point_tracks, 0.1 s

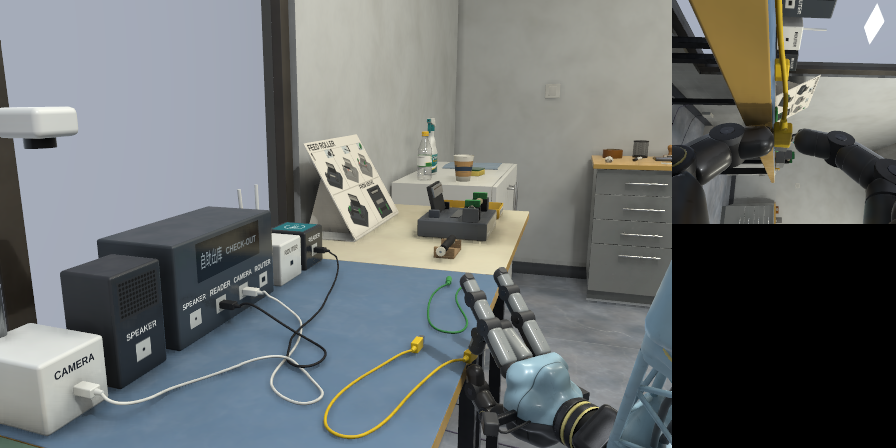R 199 196 848, -47 -22 86, 2 -97 -24, 16, tips 0 -21 158, 30 125 157, 0 19 160, -30 125 157. Camera 382, -1 -98 -21
0: (533.7, 395.9, 0.746)
1: (470.4, 368.1, 0.853)
2: (472.4, 345.4, 0.844)
3: (0.000, -0.021, 0.158)
4: (0.030, 0.125, 0.157)
5: (0.000, 0.019, 0.160)
6: (-0.030, 0.125, 0.157)

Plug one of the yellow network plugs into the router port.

0: (532.0, 395.6, 0.747)
1: (469.1, 367.4, 0.854)
2: (471.1, 345.2, 0.845)
3: (0.000, -0.019, 0.159)
5: (0.000, 0.017, 0.160)
6: (-0.030, 0.124, 0.156)
